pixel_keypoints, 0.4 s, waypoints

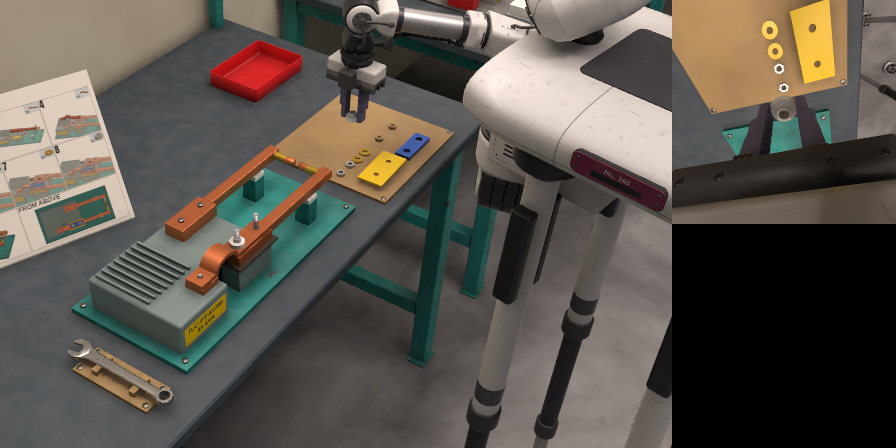R 35 -227 1926, -5 78 62, 84 37 -39, 27. Base. Camera 2044, 5 -77 -63

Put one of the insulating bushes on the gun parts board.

R539251543531323539539327544 B500500500
